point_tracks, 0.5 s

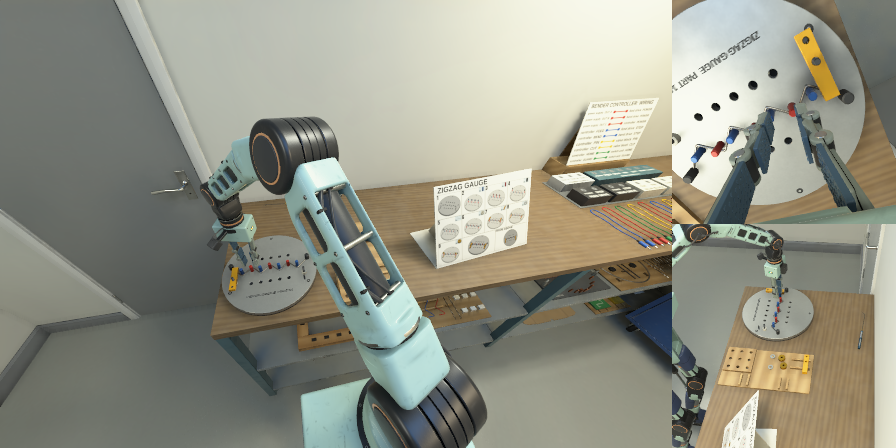R -289 120 762, 0 72 69, -100 -4 4, 28. Base. Camera 695, 0 -72 -69
0: (237.8, 234.3, 0.679)
1: (255.4, 259.5, 0.761)
2: (241.3, 258.8, 0.763)
base: (0.000, 0.000, 0.000)

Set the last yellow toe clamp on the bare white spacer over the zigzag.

0: (275.7, 217.4, 0.733)
1: (287.0, 244.7, 0.808)
2: (276.3, 239.9, 0.824)
